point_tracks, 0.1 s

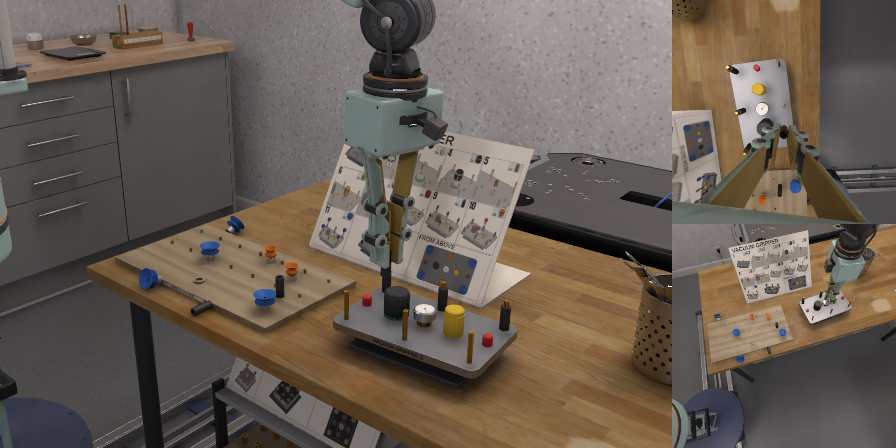R 77 37 1145, -2 92 38, -78 22 -58, 15. Base. Camera 650, 0 -93 -37
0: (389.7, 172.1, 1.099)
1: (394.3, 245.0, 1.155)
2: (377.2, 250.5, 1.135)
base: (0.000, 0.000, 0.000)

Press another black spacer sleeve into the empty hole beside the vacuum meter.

0: (404.2, 185.2, 1.085)
1: (407.8, 259.2, 1.138)
2: (394.5, 264.0, 1.122)
